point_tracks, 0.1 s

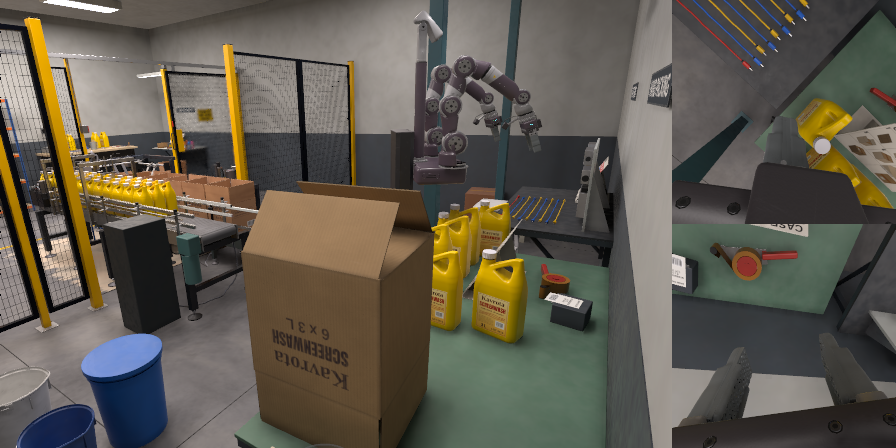R 858 -328 1705, 36 91 20, 21 -28 94, 65. L 870 -459 2130, 37 89 26, -1 28 -96, 0. Base. Camera 806, -3 -96 -29
0: (526.5, 120.3, 1.681)
1: (536.4, 148.1, 1.666)
2: (531.3, 146.1, 1.745)
10: (490.3, 116.6, 2.099)
11: (497.0, 138.1, 2.121)
12: (495.6, 137.8, 2.140)
base: (0.000, 0.000, 0.000)

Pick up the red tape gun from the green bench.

0: (525.8, 125.6, 1.688)
1: (535.7, 153.3, 1.672)
2: (530.7, 151.1, 1.751)
10: (489.8, 120.8, 2.105)
11: (496.5, 142.2, 2.127)
12: (495.1, 141.9, 2.146)
